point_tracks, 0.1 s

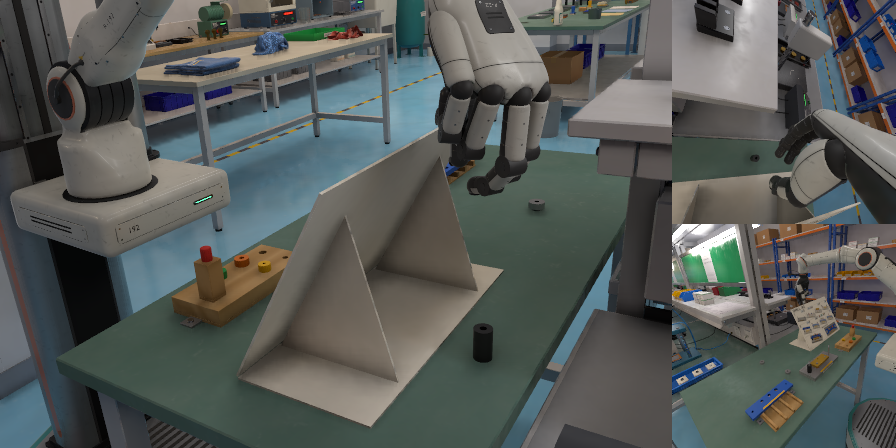R 156 -67 713, -13 79 60, 41 59 -69, 32, tips 21 40 177, 34 93 178, 9 93 177, -14 57 93, -30 55 84. Base. Camera 465, -7 -92 -37
0: (504.1, 63.4, 0.641)
1: (460.8, 151.8, 0.731)
2: (486.6, 176.2, 0.695)
3: (0.021, 0.040, 0.177)
4: (0.034, 0.093, 0.178)
5: (0.009, 0.093, 0.177)
6: (-0.014, 0.057, 0.093)
7: (-0.030, 0.055, 0.084)
base: (0.000, 0.000, 0.000)

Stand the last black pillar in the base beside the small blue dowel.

0: (507.4, 117.4, 0.643)
1: (463.8, 198.8, 0.733)
2: (489.5, 225.4, 0.698)
3: (0.020, 0.040, 0.177)
5: (0.009, 0.092, 0.177)
6: (-0.014, 0.057, 0.094)
7: (-0.030, 0.055, 0.083)
